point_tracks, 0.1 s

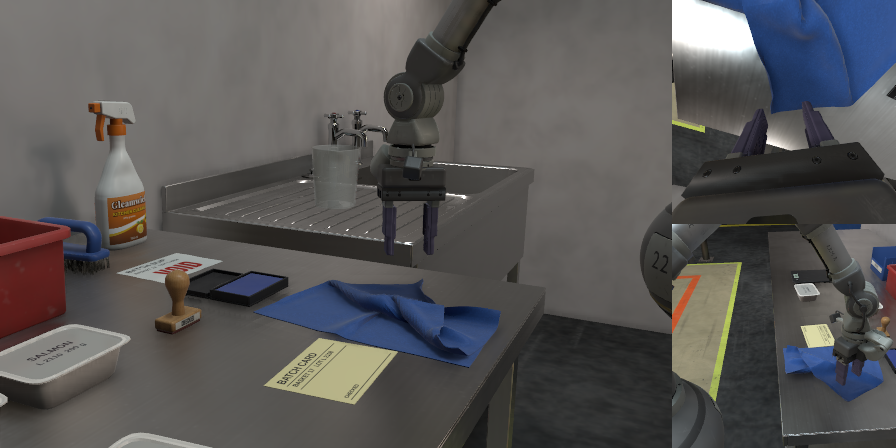R 111 33 1066, -1 98 22, -100 1 -10, 50. Camera 340, 1 -97 -22
0: (410.6, 166.1, 1.040)
1: (430.5, 244.1, 1.069)
2: (385.2, 244.8, 1.063)

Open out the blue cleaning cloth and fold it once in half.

0: (413.4, 173.6, 1.038)
1: (430.5, 251.7, 1.067)
2: (389.5, 251.9, 1.062)
